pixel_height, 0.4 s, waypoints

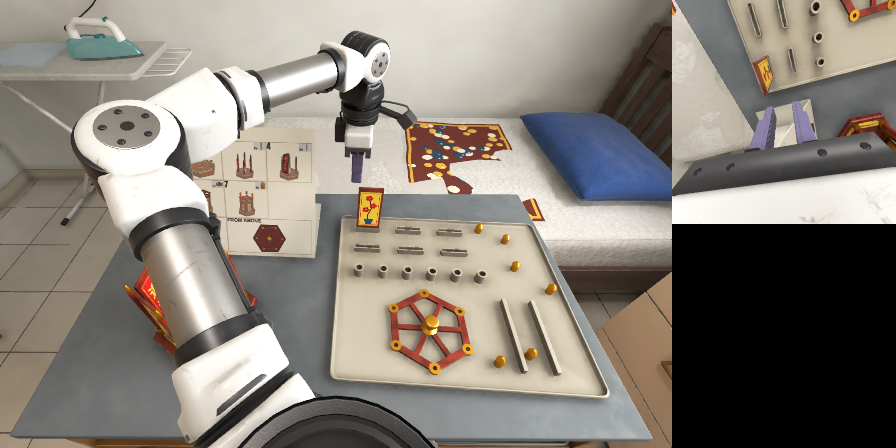R 44 424 542, 0 100 0, -10 0 -100, 24. Base. Head 0 47. Camera 645, 0 73 68, 100 0 0

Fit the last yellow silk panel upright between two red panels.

R371176182501497500500 B500500500
